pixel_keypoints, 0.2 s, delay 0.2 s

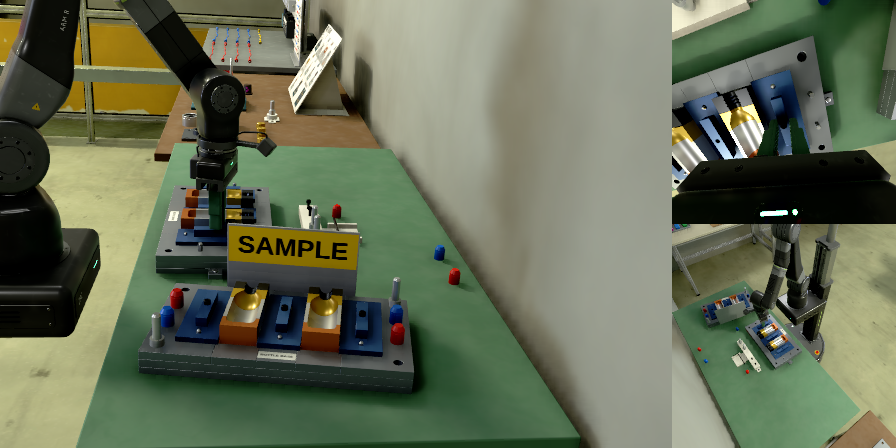R -209 -7 1276, -7 93 37, -9 37 -93, 16. Base. Camera 1412, 6 -93 -37

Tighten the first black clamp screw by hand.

R382395501375488496388497505 B500500500
